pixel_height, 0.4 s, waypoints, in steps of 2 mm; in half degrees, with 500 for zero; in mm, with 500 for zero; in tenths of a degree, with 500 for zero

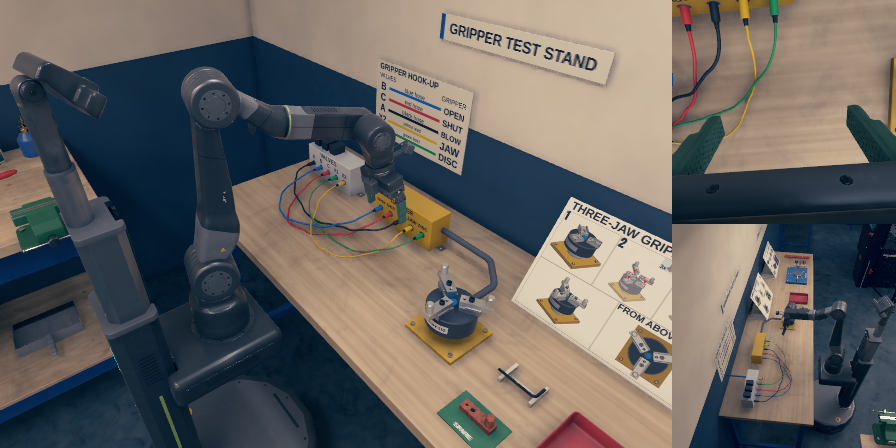R 118 697 1032, 17 98 12, 59 0 -81, 110. Base. Camera 1764, -1 59 81, 100 2 0

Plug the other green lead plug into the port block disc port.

done
